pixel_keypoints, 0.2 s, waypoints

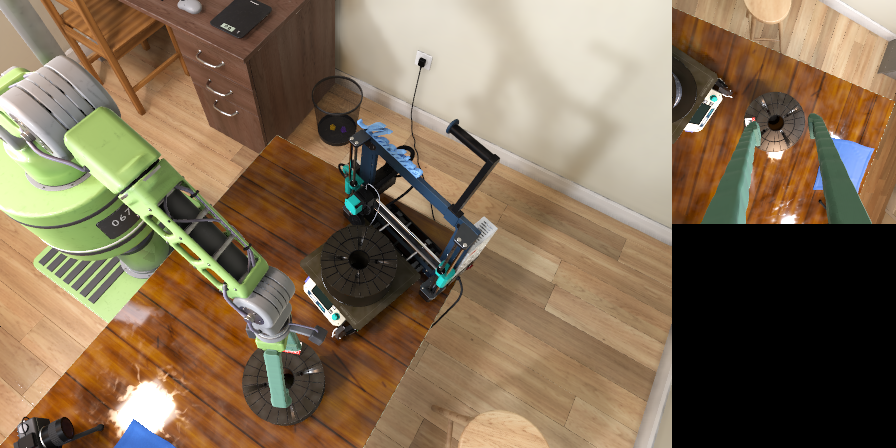R -107 317 959, 2 63 78, -12 77 -62, 99. Camera 1233, 0 -45 -89

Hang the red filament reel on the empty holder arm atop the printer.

R436716518449700517437782527
